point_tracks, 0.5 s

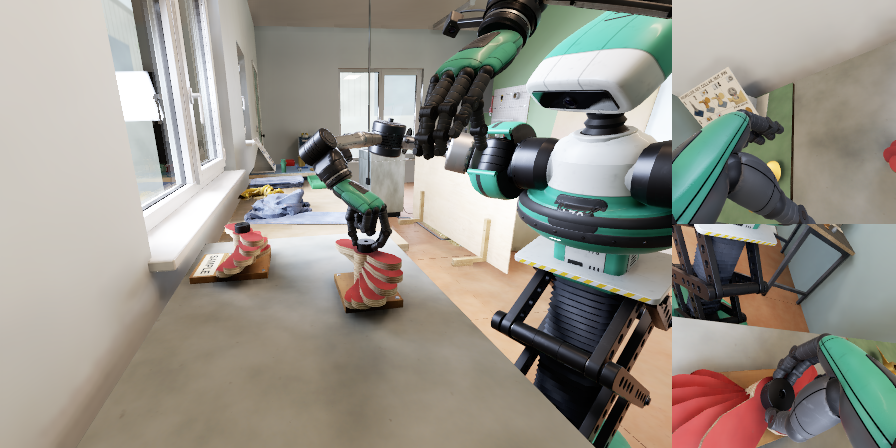R 67 37 701, 2 95 30, 89 12 -43, 30, tips 15 21 124, 24 66 125, 6 67 125, -10 40 59, -22 41 53. L 155 -104 432, 2 96 29, 84 -18 52, 96, tips 15 12 123, 21 -106 124, 4 -106 125, -13 -107 122, -28 -104 102. Base. Camera 362, -2 -96 -29
0: (366.8, 184.8, 0.665)
1: (355.4, 239.0, 0.712)
2: (377.7, 242.3, 0.690)
3: (0.015, 0.021, 0.124)
4: (0.024, 0.066, 0.125)
5: (0.006, 0.067, 0.125)
6: (-0.010, 0.040, 0.059)
7: (-0.022, 0.041, 0.053)
10: (461.5, 41.3, 0.397)
11: (480.0, 141.4, 0.462)
12: (422.4, 145.9, 0.402)
13: (0.015, 0.012, 0.123)
14: (0.021, -0.106, 0.124)
15: (0.004, -0.106, 0.125)
16: (-0.013, -0.107, 0.122)
17: (-0.028, -0.104, 0.102)
base: (0.000, 0.000, 0.000)

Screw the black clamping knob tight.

0: (366.5, 185.4, 0.664)
1: (365.4, 238.5, 0.716)
2: (367.4, 244.3, 0.682)
3: (0.017, 0.048, 0.116)
4: (0.022, 0.054, 0.122)
5: (0.005, 0.056, 0.121)
6: (-0.010, 0.041, 0.057)
7: (-0.022, 0.042, 0.051)
10: (461.7, 41.8, 0.397)
11: (480.2, 141.9, 0.462)
12: (422.6, 146.5, 0.402)
